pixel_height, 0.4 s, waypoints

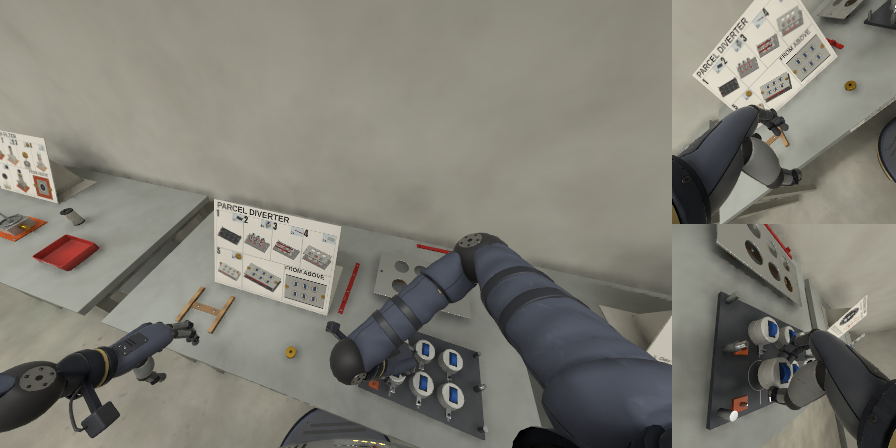R 150 654 132, 25 93 -26, 80 -5 60, 42, tips 16 17 124, 24 75 125, 6 75 125, -10 43 56, -22 41 51. L -348 554 135, 0 100 0, -40 0 -92, 63, tips 15 -8 124, 24 -86 125, 6 -85 125, -10 -40 66, -22 -39 59. Base. Camera 718, 0 71 70, 100 0 0

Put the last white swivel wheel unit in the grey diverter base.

R394370053505499510486t502525494i499488498m500488497r500499500l500500500 L176356164500501500501t500500500i500500500m500500500l500500500 B500500500
